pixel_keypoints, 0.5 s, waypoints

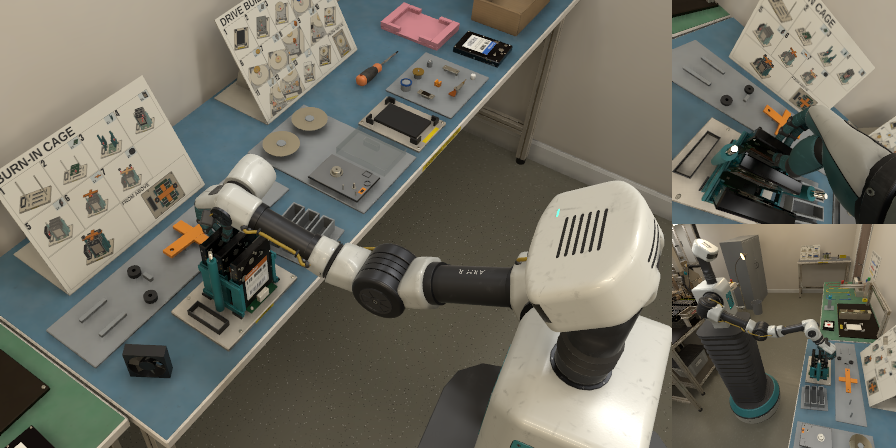R -238 18 1507, 3 68 73, -80 -42 43, 14, tips 14 30 124, 24 59 125, 5 59 124, -10 43 56, -22 42 51. Base. Camera 2154, 1 -67 -74

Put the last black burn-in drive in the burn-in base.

R373448500388515501381509498t504529489i498487495m500488495r500499501l501500500 B500500500
